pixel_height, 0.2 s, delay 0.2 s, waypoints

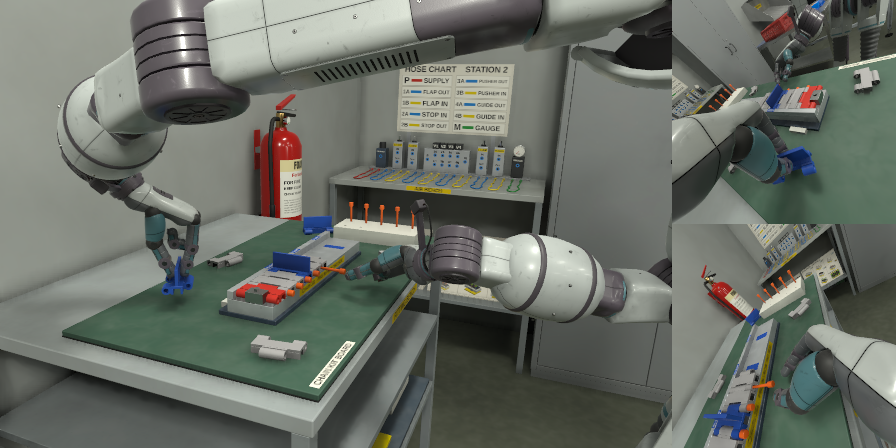R 54 368 1011, -87 40 28, 40 24 88, 12, tips 21 35 153, 23 81 154, 9 54 89. L -294 340 947, 4 100 2, -92 4 -38, 0, tips 21 -46 153, 25 -67 155, 9 -55 79. Base. Camera 424, 0 25 97, 100 -2 0

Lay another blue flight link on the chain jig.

R357272058500500500501t500500500i500500500m500501504 L178266084500500500500t501491497i501510497m500500500 B500500500
